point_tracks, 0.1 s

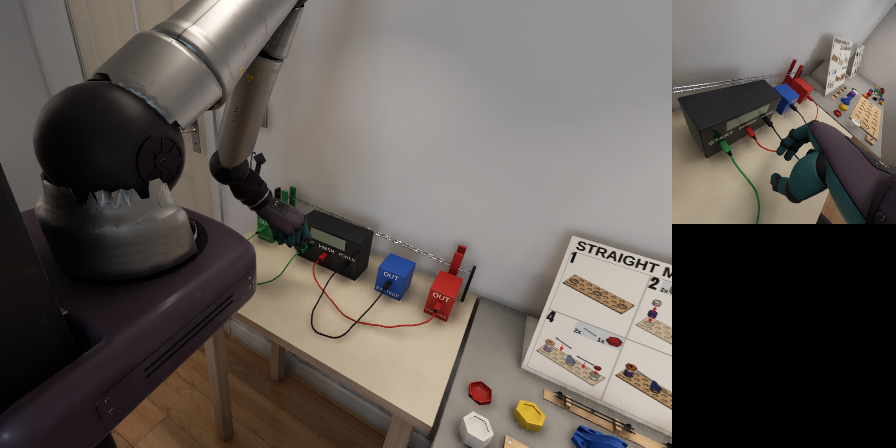R -113 43 814, -7 74 67, 99 14 -6, 27, tips 15 26 124, 23 68 125, 6 68 125, -10 40 64, -21 39 59. Base. Camera 582, 10 -87 -49
0: (287.0, 202.1, 0.734)
1: (279.2, 239.2, 0.816)
2: (297.9, 241.9, 0.813)
3: (0.015, 0.026, 0.124)
4: (0.023, 0.068, 0.125)
5: (0.006, 0.068, 0.125)
6: (-0.010, 0.040, 0.064)
7: (-0.021, 0.039, 0.059)
base: (0.000, 0.000, 0.000)

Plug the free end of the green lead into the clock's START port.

0: (283.3, 205.6, 0.692)
1: (273.3, 243.9, 0.773)
2: (293.7, 245.2, 0.776)
6: (-0.010, 0.040, 0.066)
